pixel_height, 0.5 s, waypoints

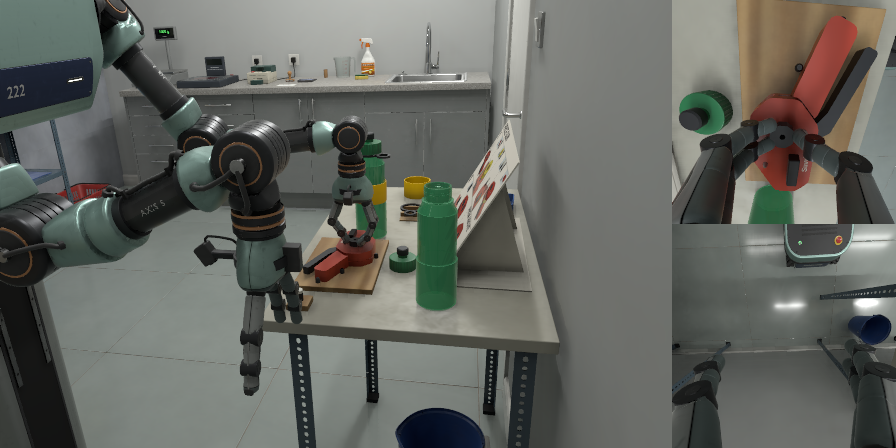R -98 373 580, 0 100 0, 20 0 98, 126, tips 0 -75 146, 12 74 147, -12 74 147. L 17 471 1146, -1 100 0, -98 -1 20, 17, tips 0 18 145, 12 -16 146, -12 -17 146. Base. Camera 536, -2 36 93, 100 5 0

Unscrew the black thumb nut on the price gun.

L354236066500499500485t500479491i500515494m500518493
